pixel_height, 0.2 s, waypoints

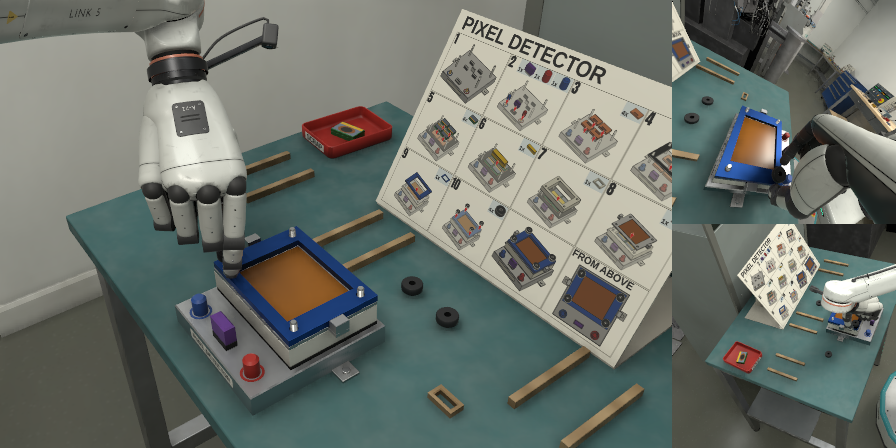R -137 514 661, 0 100 0, 27 0 -96, 23, tips 21 36 176, 21 97 178, 9 64 93, -14 59 83, -32 58 75. Base. Camera 611, -1 59 81, 100 2 0

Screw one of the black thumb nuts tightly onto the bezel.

R226246097500498500499t500499500i500500500m500498510r500499505l501498507 B500500500
